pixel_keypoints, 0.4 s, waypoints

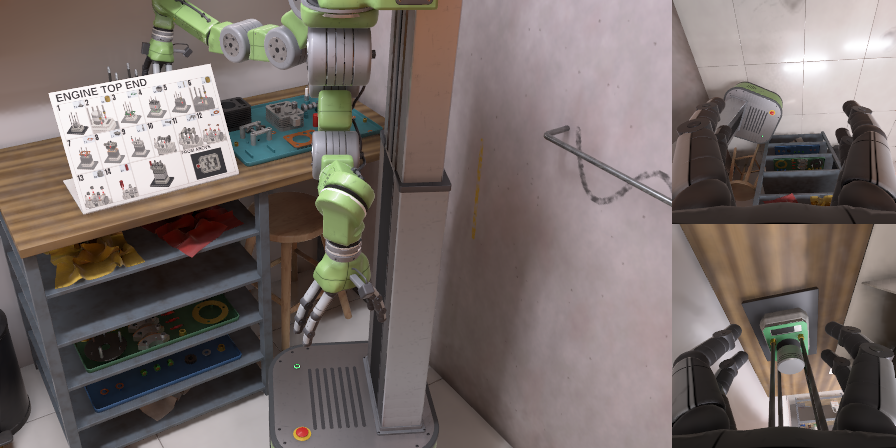R -521 -384 2135, -22 90 39, 46 44 -77, 93, tips 18 -55 146, 18 54 147, -18 54 147, -18 -54 147. L 8 173 1315, -3 84 54, -89 23 -40, 126, tips 18 74 147, 18 -74 147, -18 -74 147, -18 74 147. Base. Camera 1782, 2 -84 -54

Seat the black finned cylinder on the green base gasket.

R341239514338295514329303501t500499500i500501500m500501500r500499500 L506562500 B500500500
